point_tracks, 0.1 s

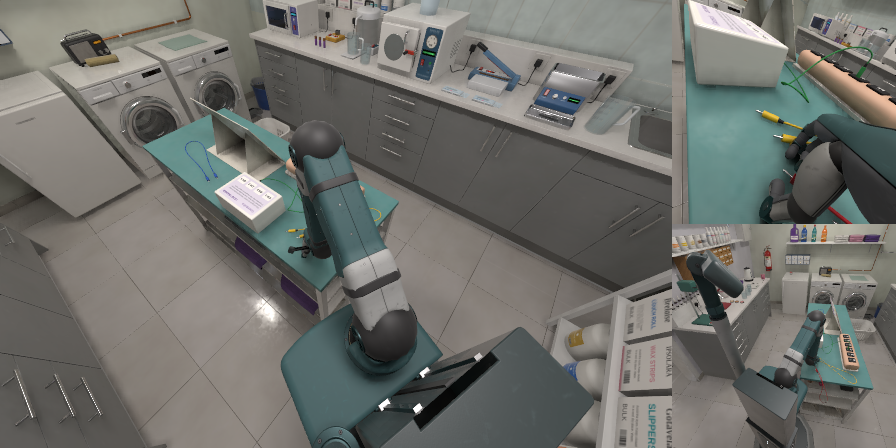R -127 93 951, -34 57 75, -2 -80 60, 18, tips 18 23 106, 17 71 107, 7 43 71. Base. Head -31 53. Camera 812, 0 -60 -80
0: (310.9, 229.9, 0.862)
1: (302.4, 250.9, 0.940)
2: (303.0, 242.5, 0.963)
3: (0.018, 0.023, 0.106)
4: (0.017, 0.071, 0.107)
5: (0.007, 0.043, 0.071)
base: (0.000, 0.000, 0.000)
head: (-0.537, 0.926)

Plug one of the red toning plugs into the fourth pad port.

0: (310.8, 230.0, 0.862)
1: (302.4, 251.3, 0.939)
2: (303.1, 242.2, 0.964)
3: (0.016, 0.020, 0.106)
4: (0.017, 0.067, 0.108)
5: (0.006, 0.044, 0.073)
